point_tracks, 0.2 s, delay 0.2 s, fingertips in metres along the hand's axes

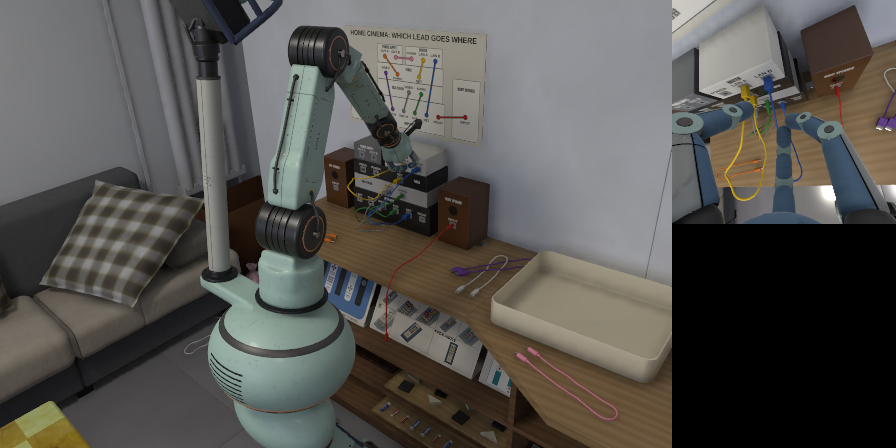R 212 -179 1700, 39 36 85, 13 89 -44, 27, tips 0 -45 141, 9 5 147, -9 5 146. Base. Camera 923, -7 -89 -45
0: (393.7, 143.9, 1.598)
1: (404.3, 156.5, 1.711)
2: (407.2, 169.9, 1.690)
3 thumb: (0.000, -0.045, 0.141)
4 index: (0.009, 0.005, 0.147)
5 middle: (-0.009, 0.005, 0.146)
base: (0.000, 0.000, 0.000)

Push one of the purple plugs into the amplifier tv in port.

0: (416.6, 150.8, 1.560)
1: (418.8, 170.8, 1.672)
2: (425.2, 182.3, 1.645)
4 index: (0.008, 0.004, 0.146)
